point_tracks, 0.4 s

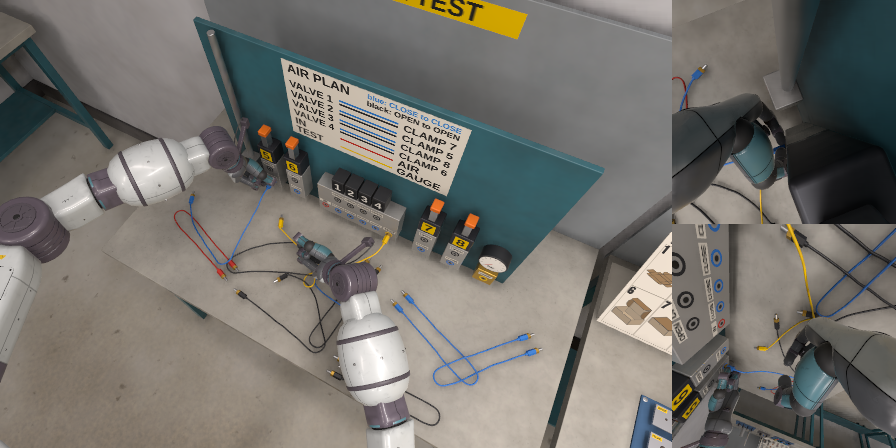R -107 46 1137, -75 -56 35, 5 48 87, 9, tips 24 37 133, 26 79 136, 9 54 93. L -196 -117 1291, 74 40 54, 61 -4 -79, 0, tips 22 -45 134, 28 -69 136, 9 -55 79. Base. Camera 1949, -3 -47 -88
0: (328.4, 267.1, 1.095)
1: (294.1, 238.0, 1.125)
2: (295.6, 242.8, 1.150)
3: (0.024, 0.037, 0.133)
4: (0.026, 0.079, 0.136)
5: (0.009, 0.054, 0.093)
10: (236.1, 165.3, 1.226)
11: (271.9, 183.8, 1.283)
12: (268.7, 184.6, 1.299)
13: (0.022, -0.045, 0.134)
14: (0.028, -0.069, 0.136)
15: (0.009, -0.055, 0.079)
base: (0.000, 0.000, 0.000)

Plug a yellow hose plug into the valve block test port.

0: (328.3, 267.1, 1.094)
1: (294.0, 237.9, 1.124)
2: (295.5, 242.9, 1.150)
10: (235.8, 165.3, 1.225)
11: (271.6, 183.9, 1.282)
12: (268.4, 184.6, 1.298)
13: (0.022, -0.044, 0.134)
14: (0.028, -0.070, 0.136)
15: (0.009, -0.055, 0.078)
